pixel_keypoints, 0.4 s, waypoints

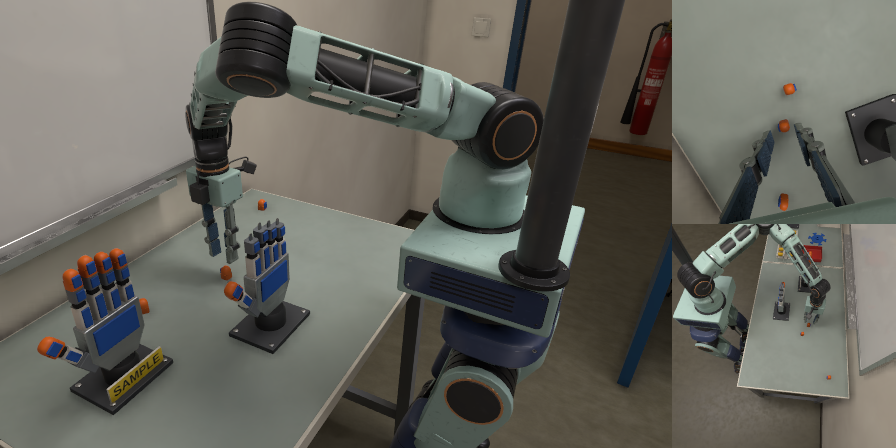R -240 53 1085, 0 88 48, 82 27 -50, 38. Base. Camera 644, 1 -88 -48

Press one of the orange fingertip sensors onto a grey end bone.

R381468506378537506398549506 B500500500
